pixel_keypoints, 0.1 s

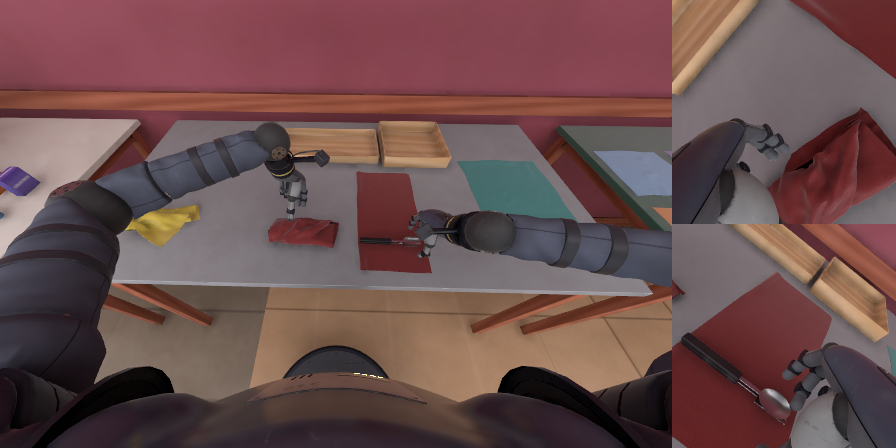R 217 43 597, -11 59 80, -8 -81 58, 55, tips 17 6 123, 18 94 125, 3 59 112, -10 40 66, -22 39 60. L -113 -44 637, -7 87 49, -15 47 -87, 78, tips 15 0 124, 24 -93 126, 7 -94 125, -10 -40 66, -22 -39 60. Base. Head 0 54. Camera 584, 0 -58 -81

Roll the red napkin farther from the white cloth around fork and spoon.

R601480500586552479574496519t499483500i504511500m502543514r500500500l500500500 L459413500455486506465467494t500500500i500500500m500500500r500500500l500500500 B500500500
